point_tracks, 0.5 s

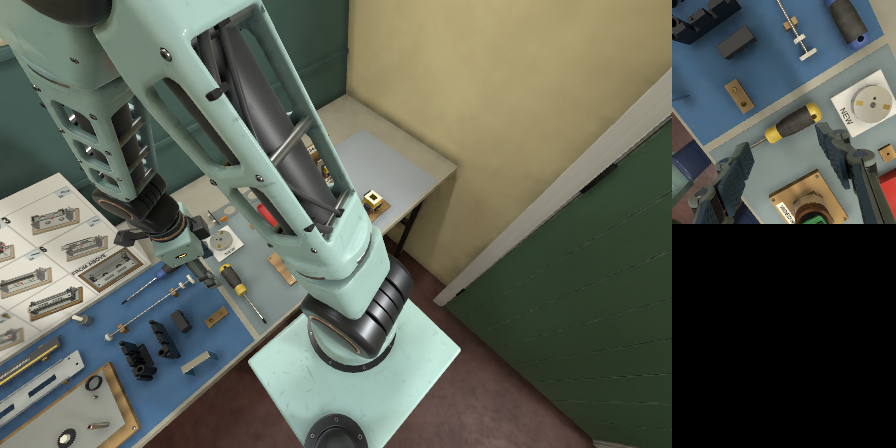R -290 98 639, 1 52 86, -44 -77 47, 71. Base. Camera 744, 0 -52 -85
0: (183.6, 241.7, 0.536)
1: (213.0, 283.1, 0.618)
2: (203.8, 249.6, 0.660)
base: (0.000, 0.000, 0.000)

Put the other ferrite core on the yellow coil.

0: (141.4, 285.4, 0.533)
1: (180.8, 318.9, 0.617)
2: (165.1, 287.5, 0.654)
